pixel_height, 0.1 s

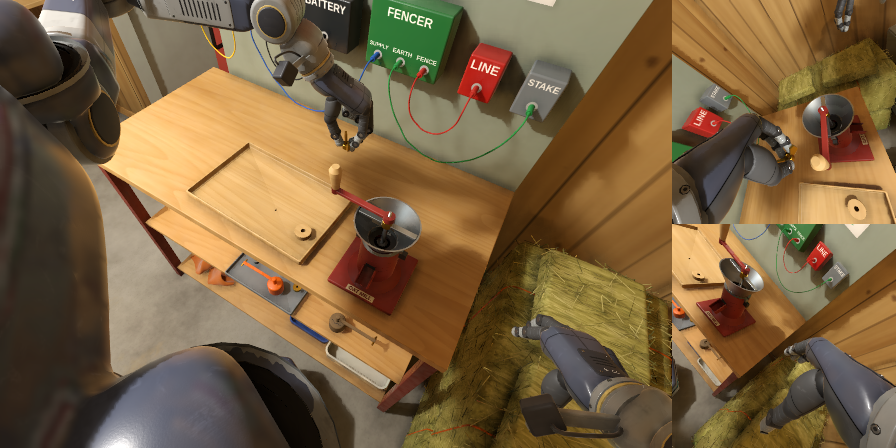R 281 468 99, 0 100 0, 21 0 98, 96, tips 15 -12 123, 21 106 124, 4 106 125, -13 107 122, -28 104 102. L 40 416 500, 1 100 -3, -99 2 12, 7, tips 14 -35 124, 24 -57 125, 6 -57 125, -10 -43 56, -22 -42 51. Base. Camera 732, 4 81 59, 100 -5 0

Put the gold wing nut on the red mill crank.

R527373263500500500500 L364156314499493499493t502486496i498509497m500504498r500500500l500500500 B500500500
